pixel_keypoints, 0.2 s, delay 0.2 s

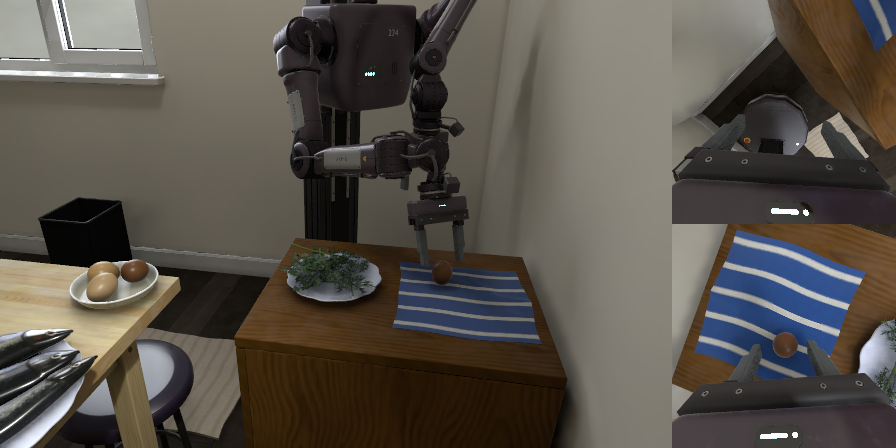R 215 69 943, 11 99 5, -97 12 -23, 66. L 218 -110 1175, 0 91 41, -83 23 -51, 110. Camera 1192, 0 -91 -41

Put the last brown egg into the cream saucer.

R598484508621568507586577509 L589363500566441500603427500
